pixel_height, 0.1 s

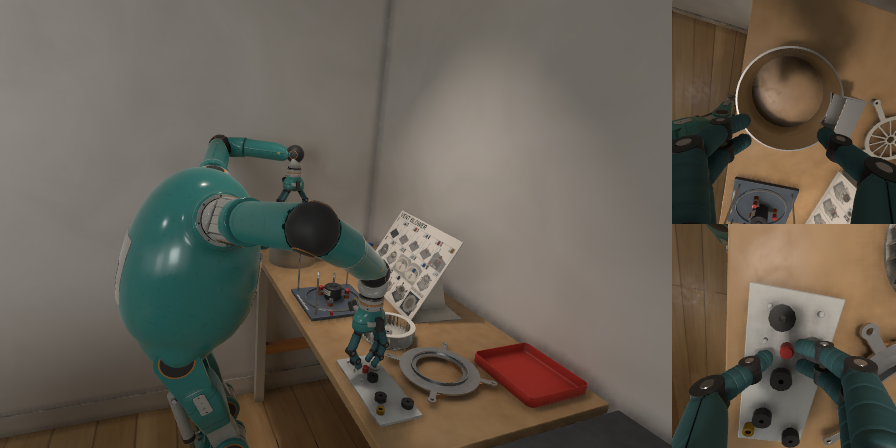R 116 576 896, 1 100 1, 82 -1 57, 22, tips 0 -20 146, 12 19 146, -12 19 146. L -150 399 1666, 0 100 1, 83 -1 56, 68, tips 0 43 145, 12 -42 147, -12 -42 147. Base. Camera 615, 2 25 97, 100 -8 0

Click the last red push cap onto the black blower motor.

R364364027500500500501t500500500i500500500m500500500 L291210217500500500501t500500500i500500500m500499500
